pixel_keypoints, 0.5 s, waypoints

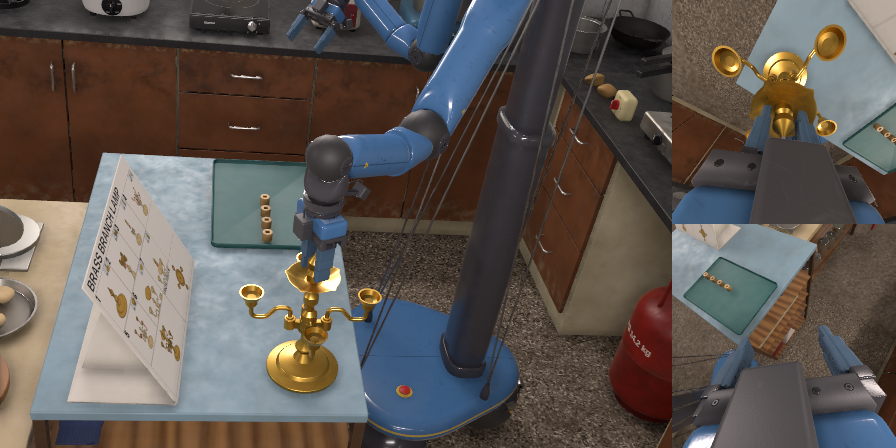R -85 -503 2242, -58 81 -11, -74 -45 50, 94. L -37 76 1440, -11 82 56, -50 -53 68, 36. Base. Camera 1126, 12 -82 -56

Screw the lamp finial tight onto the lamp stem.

R493176500 L486478500463560485494563516 B500500500
